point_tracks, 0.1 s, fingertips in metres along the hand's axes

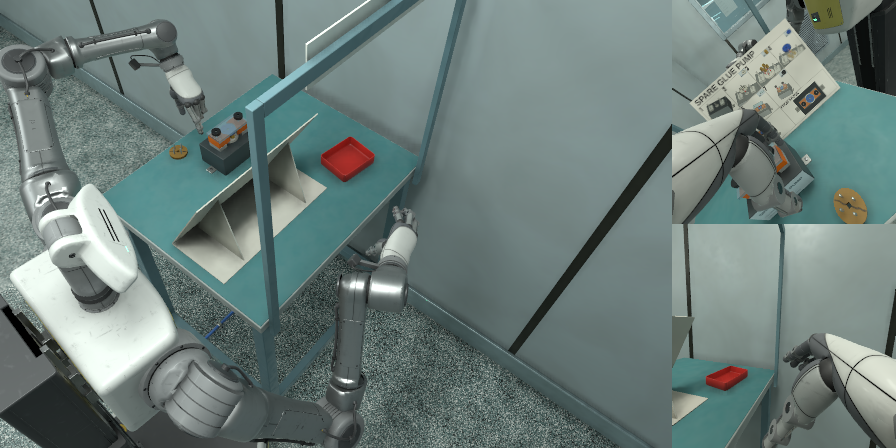R 114 18 1311, -24 -14 96, 63 -77 5, 104, tips 9 -10 133, 25 112 135, 7 113 135, -11 113 131. L -407 -290 1528, -4 60 80, -68 -61 41, 53, tips 11 -4 134, 16 -100 136, 6 -47 80, -11 -43 71. Base. Camera 1220, 5 -60 -80
0: (400.4, 238.5, 1.196)
1: (366.1, 250.3, 1.307)
2: (398.6, 210.5, 1.314)
3 thumb: (0.009, -0.010, 0.133)
4 index: (0.025, 0.112, 0.135)
5 middle: (0.007, 0.113, 0.135)
6 ring: (-0.011, 0.113, 0.131)
10: (181.4, 84.9, 1.432)
11: (181.8, 112.4, 1.543)
12: (196.7, 126.2, 1.513)
13 thumb: (0.011, -0.004, 0.134)
14 index: (0.016, -0.100, 0.136)
15 middle: (0.006, -0.047, 0.080)
16 ring: (-0.011, -0.043, 0.071)
base: (0.000, 0.000, 0.000)

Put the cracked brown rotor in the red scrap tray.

0: (400.5, 238.5, 1.196)
1: (366.2, 250.3, 1.308)
2: (398.8, 210.5, 1.314)
10: (167.1, 87.3, 1.450)
11: (169.1, 116.0, 1.558)
12: (182.4, 126.3, 1.535)
13 thumb: (0.014, -0.014, 0.127)
14 index: (0.016, -0.090, 0.130)
15 middle: (0.006, -0.047, 0.081)
16 ring: (-0.011, -0.044, 0.071)
